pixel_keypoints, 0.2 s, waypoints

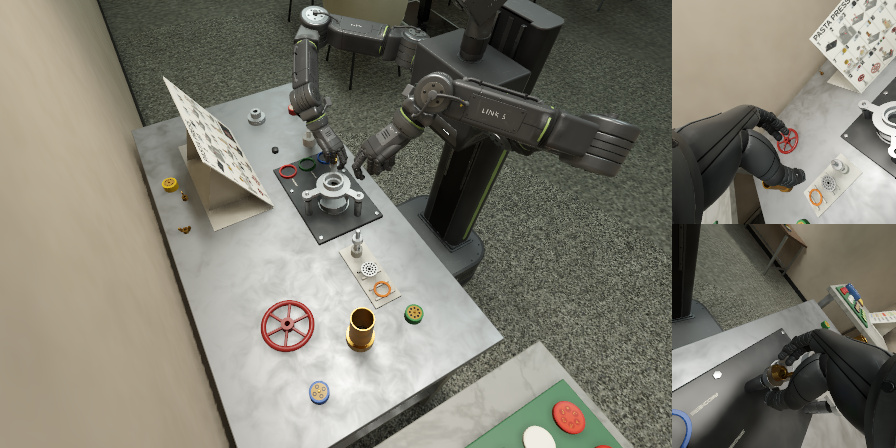R -7 -193 1152, 0 60 80, 71 57 -42, 46, tips 12 10 104, 20 68 105, 5 69 105, -8 34 56, -18 33 50. L 83 -116 812, 0 60 80, 95 -25 19, 50, tips 13 -8 105, 20 -71 105, 5 -71 105, -8 -34 56, -18 -33 51. Base. Camera 916, 0 -60 -80

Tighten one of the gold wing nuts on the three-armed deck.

R497357499488395500507412498t500499500i500501500m499501500r500500499l500500500 L542350500551413499524423500t500500500i501500500m500500500r500500500l500500500
